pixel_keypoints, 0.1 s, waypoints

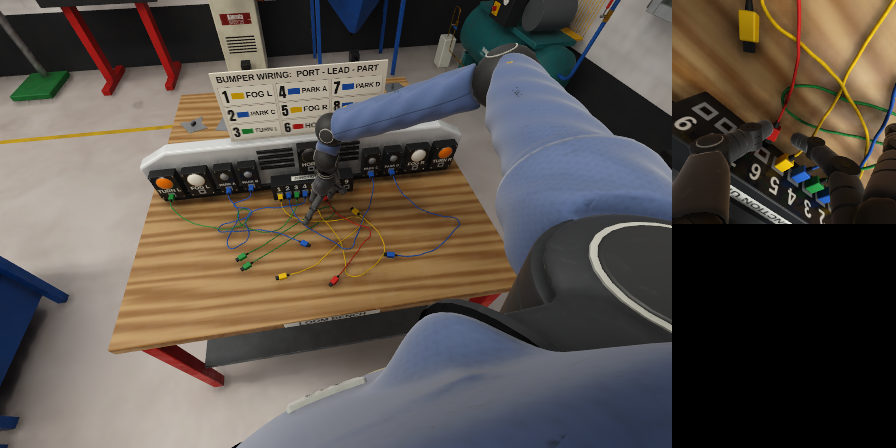R -40 -95 1142, -4 41 91, -66 68 -33, 77, tips 0 -26 177, 15 126 155, -15 20 178. Base. Head -30 53. Camera 1751, 0 -60 -80

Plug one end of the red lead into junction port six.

R489436500497449500480473500t500500500i500499501m500501499 B500500501 E502500
